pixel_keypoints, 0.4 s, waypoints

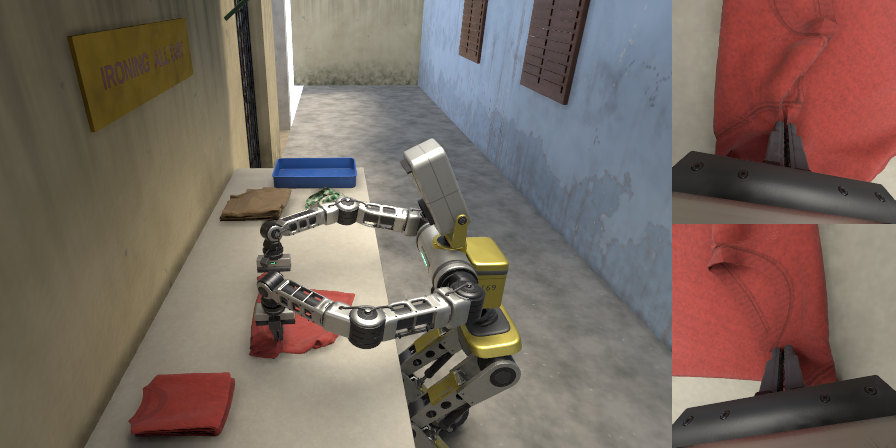R -206 224 1567, 3 96 29, -100 4 -3, 4. L -170 332 1354, 2 80 60, 100 -5 2, 4. Base. Camera 923, -1 -89 -45

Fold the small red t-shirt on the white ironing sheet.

R436545499440594498436594498 L436621498445662498434663498 B500500500
